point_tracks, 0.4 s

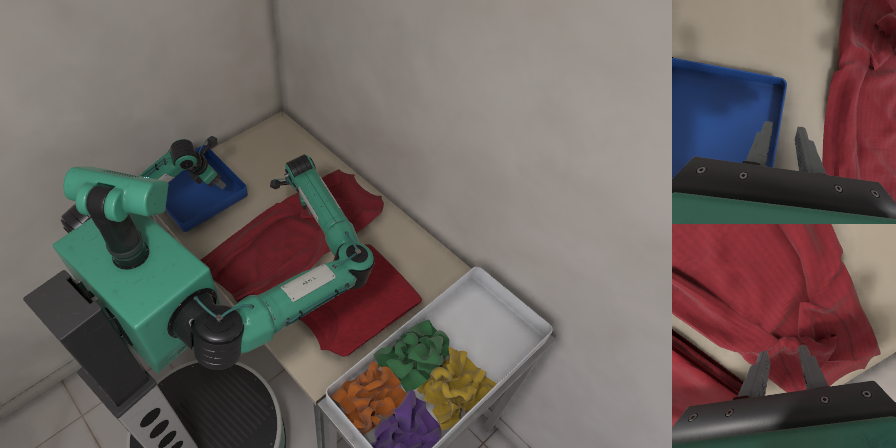R -84 -61 1827, 10 49 86, -21 -84 50, 38. L -397 -143 1877, 33 34 88, 64 60 -47, 30. Base. Camera 1543, 0 -61 -79
0: (303.9, 184.6, 1.724)
1: (311.1, 211.9, 1.813)
2: (307.7, 197.5, 1.842)
10: (198.6, 165.7, 1.772)
11: (222.0, 185.1, 1.866)
12: (214.0, 176.7, 1.889)
base: (0.000, 0.000, 0.000)

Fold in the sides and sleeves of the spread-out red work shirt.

0: (309.7, 181.4, 1.748)
1: (312.3, 208.5, 1.839)
2: (313.5, 193.7, 1.867)
10: (198.6, 165.8, 1.772)
11: (222.0, 185.1, 1.866)
12: (214.0, 176.7, 1.889)
